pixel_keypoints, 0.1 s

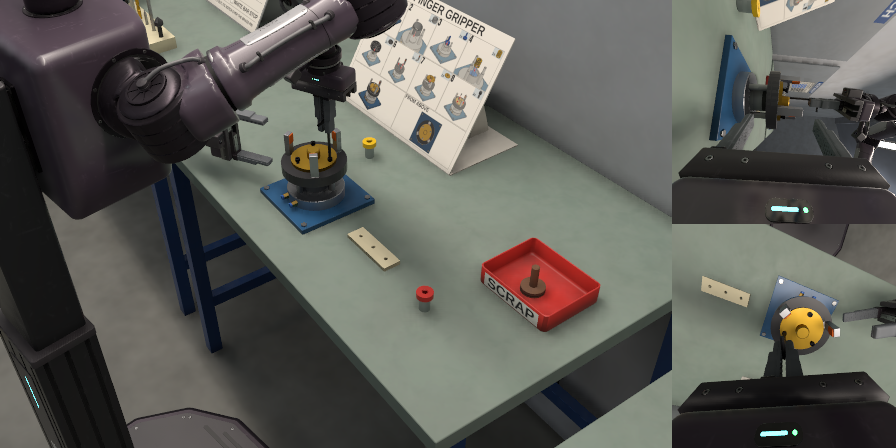R -18 -185 1469, 4 78 63, -85 -30 43, 4. L -146 -167 1582, 89 26 -38, -4 -78 -63, 86. Base. Camera 963, -4 -78 -63

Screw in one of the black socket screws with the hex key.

R486259497493348498485345497 L378356500 B500500500
